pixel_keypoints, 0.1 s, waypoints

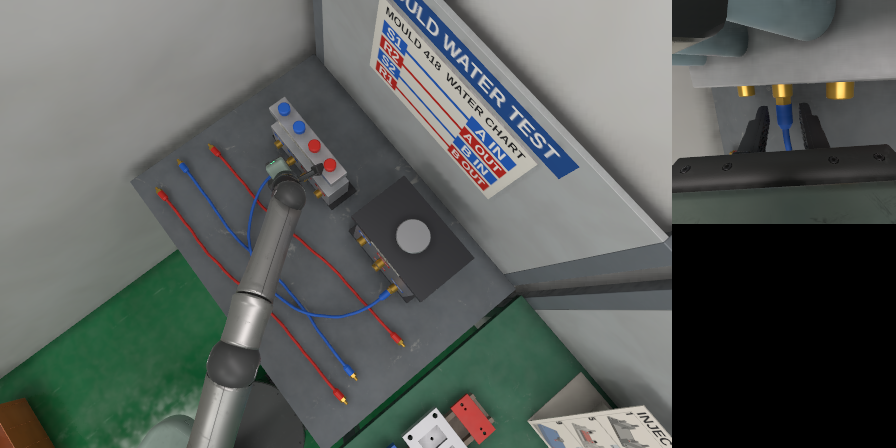R -142 -153 1130, -16 -43 89, 50 74 45, 32. Camera 1137, 1 -20 -98

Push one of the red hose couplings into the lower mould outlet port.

R450442486442407487453430488
